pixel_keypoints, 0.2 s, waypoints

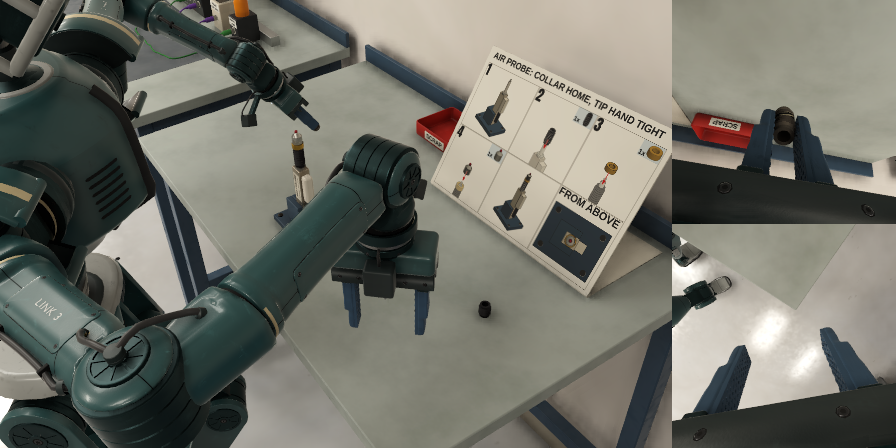R 60 110 801, 7 78 62, 97 8 -22, 66. L -58 -219 1459, 54 42 73, -53 -50 68, 18. Base. Camera 850, -7 -78 -62

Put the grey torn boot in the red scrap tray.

R547521500514633500586644500 L431297504462341500466346509 B504501486
